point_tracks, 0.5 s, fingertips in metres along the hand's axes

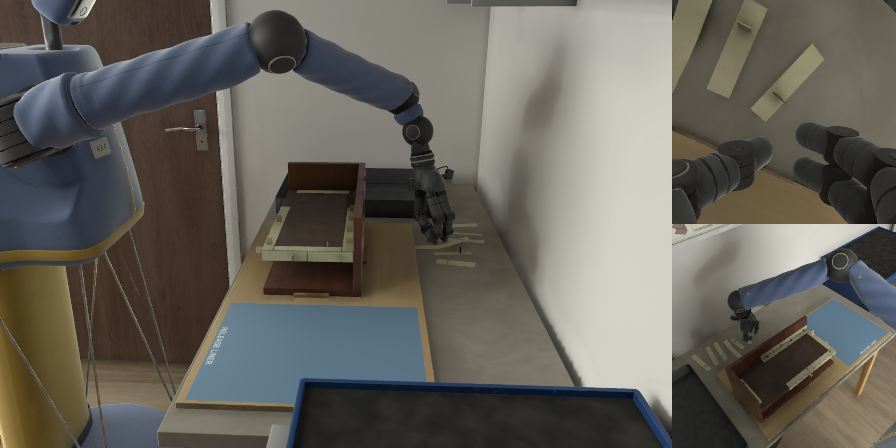R 250 27 1582, 18 97 14, 40 6 -91, 16, tips 0 -20 177, 15 18 178, -15 19 178. Base. Camera 649, 0 -94 -34
0: (426.0, 187.0, 1.565)
1: (429.7, 233.0, 1.598)
2: (437.5, 234.1, 1.566)
3 thumb: (0.000, -0.020, 0.177)
4 index: (0.015, 0.018, 0.178)
5 middle: (-0.015, 0.019, 0.178)
base: (0.000, 0.000, 0.000)

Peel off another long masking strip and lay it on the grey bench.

0: (401.6, 146.8, 1.548)
1: (403.7, 193.9, 1.585)
2: (414.1, 194.0, 1.557)
5 middle: (-0.015, 0.018, 0.178)
